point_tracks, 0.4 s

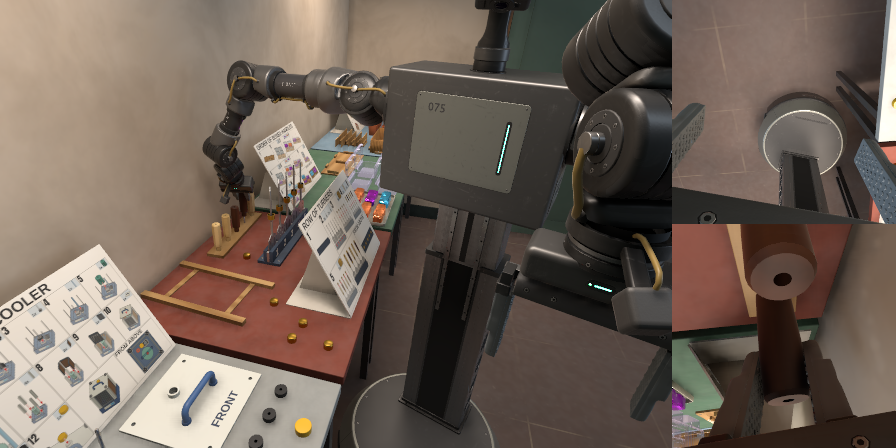R -345 -101 1492, 1 40 91, -100 -5 3, 28. L 205 132 365, -3 88 47, -83 -29 48, 110. Camera 747, 3 -88 -47
0: (234.4, 179.5, 1.382)
1: (248.4, 196.1, 1.491)
2: (235.5, 195.5, 1.493)
10: (607.6, 256.6, 0.309)
11: (488.8, 337.7, 0.397)
12: (647.4, 404.1, 0.334)

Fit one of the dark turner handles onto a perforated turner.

0: (246.6, 156.1, 1.341)
1: (257.4, 175.1, 1.449)
2: (252.0, 174.7, 1.451)
10: (608.9, 256.7, 0.308)
11: (489.6, 337.7, 0.396)
12: (648.4, 404.3, 0.334)
